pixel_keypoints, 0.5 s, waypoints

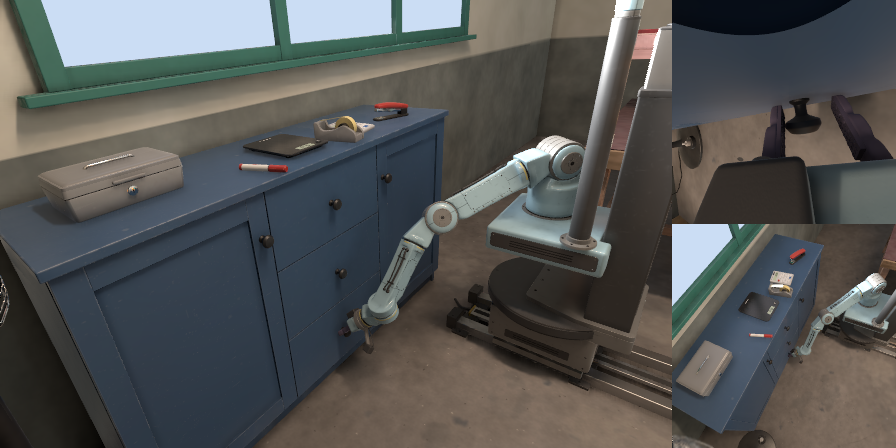R 23 364 1333, -65 55 53, 63 -1 78, 47. Base. Camera 1001, -8 -90 -44

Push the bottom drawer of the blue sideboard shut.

R536634481502662474520653490
